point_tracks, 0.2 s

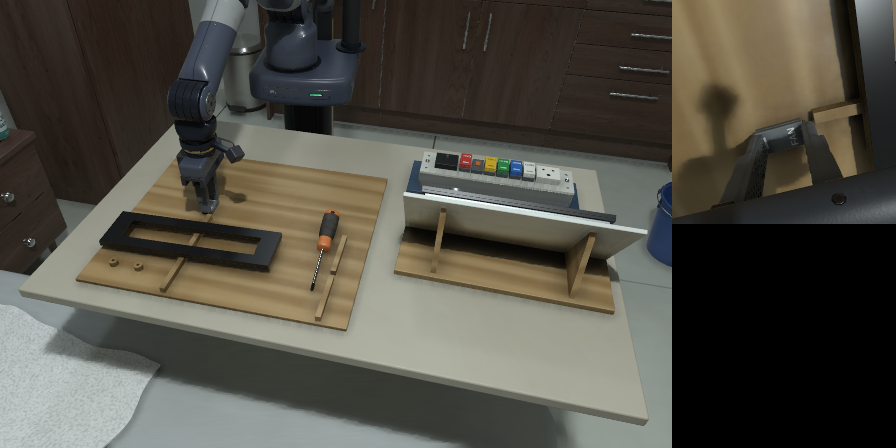R -261 -48 1118, -1 77 64, -17 63 -76, 34. Base. Camera 715, 0 -76 -64
0: (199.4, 149.6, 1.041)
1: (212.7, 192.0, 1.138)
2: (203.5, 207.4, 1.097)
base: (0.000, 0.000, 0.000)

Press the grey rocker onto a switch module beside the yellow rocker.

0: (200.9, 151.8, 1.049)
1: (215.9, 190.4, 1.154)
2: (203.3, 212.2, 1.098)
